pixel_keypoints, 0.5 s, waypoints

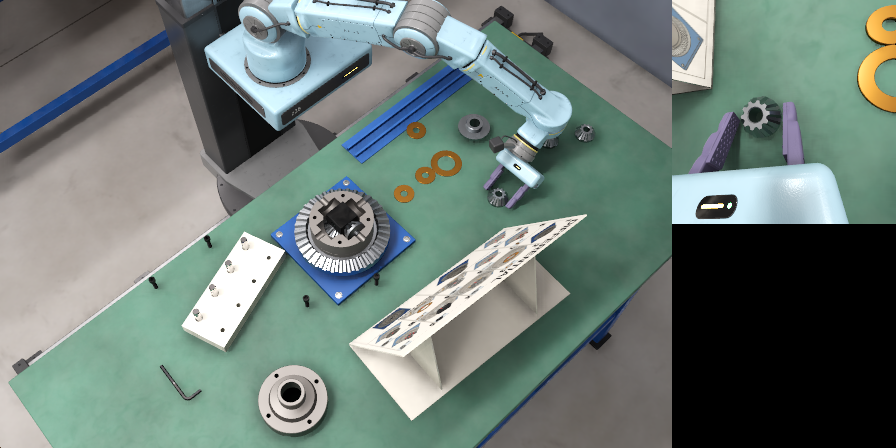R 339 -83 1687, -57 77 29, -66 -64 40, 54. Base. Camera 1453, -4 -49 -87

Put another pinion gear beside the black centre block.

R688377500663456501643429498
